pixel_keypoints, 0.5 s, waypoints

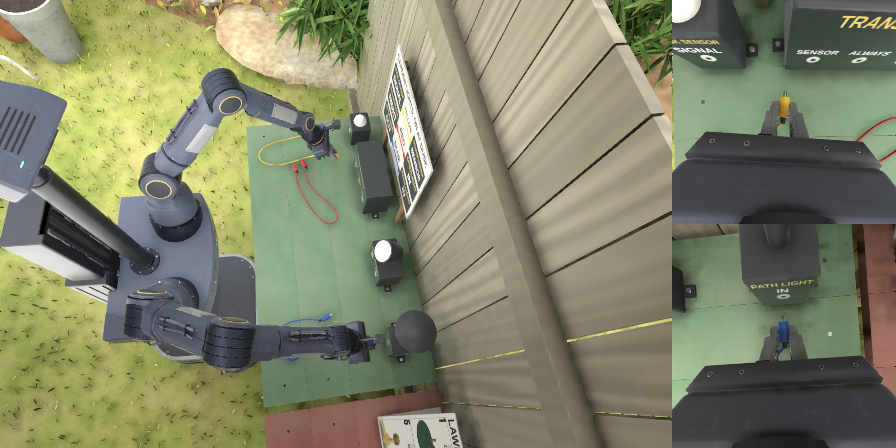R 103 362 1225, 46 28 84, 14 91 -38, 14. L -9 -252 1472, 46 32 83, 5 92 -38, 14. Base. Camera 1315, 5 -39 -92

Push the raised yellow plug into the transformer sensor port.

R516674500532672498533682502 L489388488505413492504406488 B500499500
